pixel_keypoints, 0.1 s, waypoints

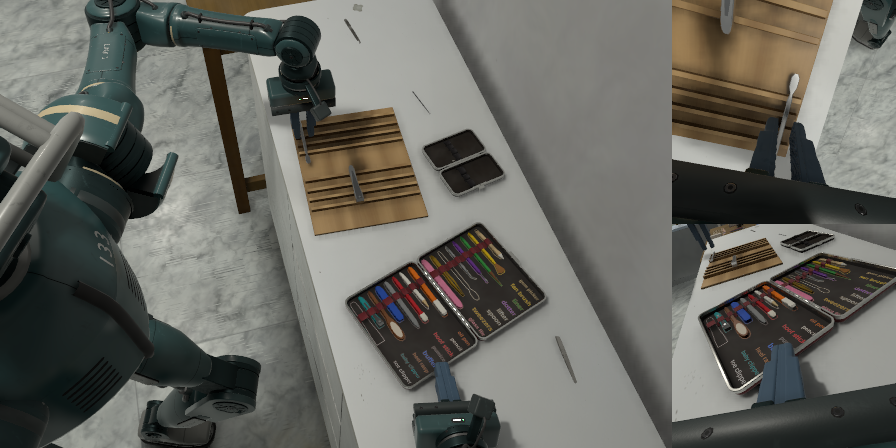R 159 221 961, -5 -57 82, 100 -4 3, 0. L -59 -173 1177, 0 53 85, -98 17 -11, 14. Base. Camera 1747, 1 -53 -85

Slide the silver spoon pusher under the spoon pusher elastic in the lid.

R621821503596722503612721504 L463291507458361507475358507 B500500500
